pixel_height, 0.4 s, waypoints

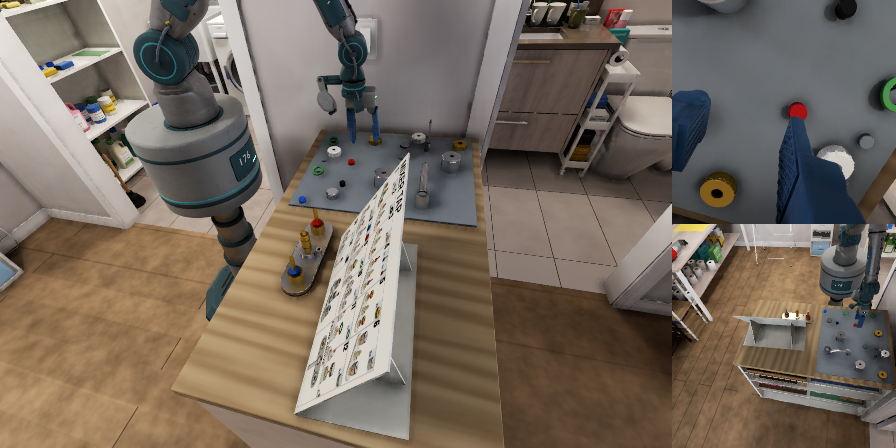R 21 507 888, 0 100 -1, -99 0 16, 53. Base. Camera 615, -6 70 71, 100 8 0

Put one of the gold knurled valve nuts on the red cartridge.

R366123083501490500500
